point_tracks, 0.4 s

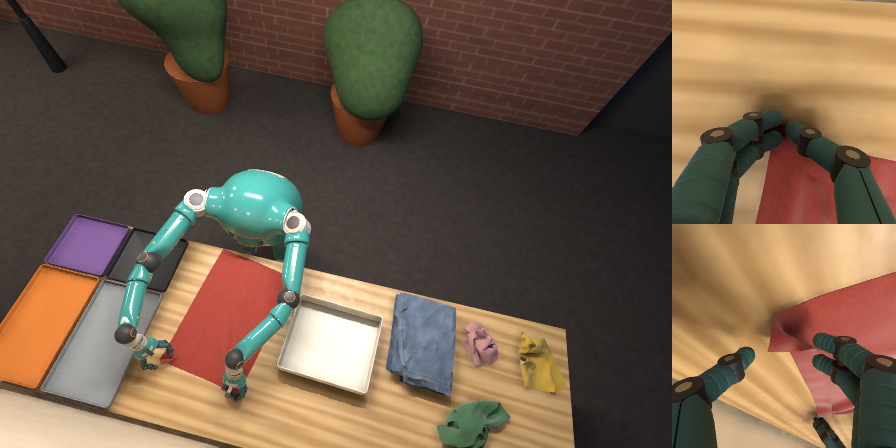R -720 559 1522, 23 66 72, 60 -68 43, 55, tips 0 -37 145, 12 35 147, -12 35 147. L -411 693 1491, -15 82 55, -97 -23 6, 2, tips 0 10 145, 12 -9 147, -12 -9 147. Base. Camera 2483, 5 -48 -87
0: (143.4, 346.1, 1.436)
1: (153.5, 365.8, 1.506)
2: (168.1, 350.7, 1.538)
3: (0.000, -0.037, 0.145)
4: (0.012, 0.035, 0.147)
5: (-0.012, 0.035, 0.147)
10: (233.6, 376.6, 1.425)
11: (230.9, 393.5, 1.491)
12: (236.1, 394.9, 1.490)
13: (0.000, 0.010, 0.145)
14: (0.012, -0.009, 0.147)
15: (-0.012, -0.009, 0.147)
base: (0.000, 0.000, 0.000)

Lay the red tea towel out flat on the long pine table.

0: (143.3, 346.8, 1.438)
1: (153.5, 366.3, 1.509)
2: (168.2, 351.2, 1.540)
4: (0.012, 0.036, 0.146)
5: (-0.012, 0.036, 0.147)
10: (233.7, 376.5, 1.427)
11: (230.8, 393.4, 1.493)
12: (236.3, 394.9, 1.492)
14: (0.012, -0.010, 0.147)
15: (-0.012, -0.011, 0.147)
